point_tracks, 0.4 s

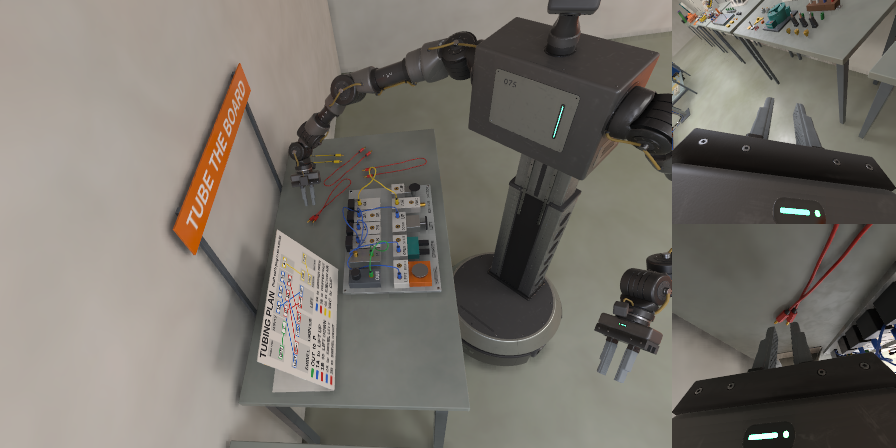R -104 -86 1606, 15 95 28, 98 -12 -13, 19. L 611 330 892, -40 91 -5, -36 -10 93, 28. Base. Camera 2083, -18 -61 -77
0: (303.7, 171.8, 1.573)
1: (304.2, 202.0, 1.609)
2: (313.8, 200.8, 1.603)
10: (630.3, 321.6, 0.899)
11: (599.9, 366.9, 0.915)
12: (621.6, 376.7, 0.870)
base: (0.000, 0.000, 0.000)

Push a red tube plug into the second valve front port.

0: (309.0, 180.4, 1.548)
1: (302.9, 208.3, 1.601)
2: (310.1, 210.5, 1.587)
10: (630.4, 321.6, 0.899)
11: (600.0, 367.0, 0.915)
12: (621.7, 376.8, 0.870)
